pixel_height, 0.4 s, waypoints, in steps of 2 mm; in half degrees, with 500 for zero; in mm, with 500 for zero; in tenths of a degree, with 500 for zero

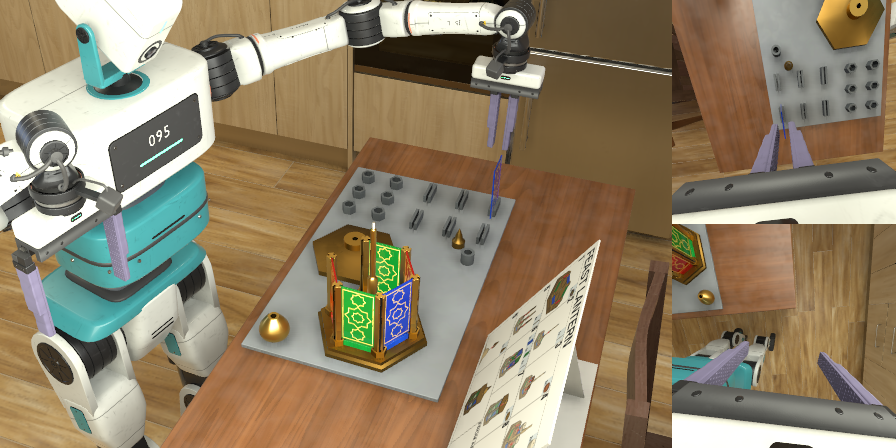R -360 829 917, 0 100 0, -57 0 -82, 128. L 315 931 1484, -1 100 0, -93 -1 36, 18. Base. Camera 1997, -1 61 79, 100 1 0

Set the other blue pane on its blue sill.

R084297584 L499151517500501498500 B500500500
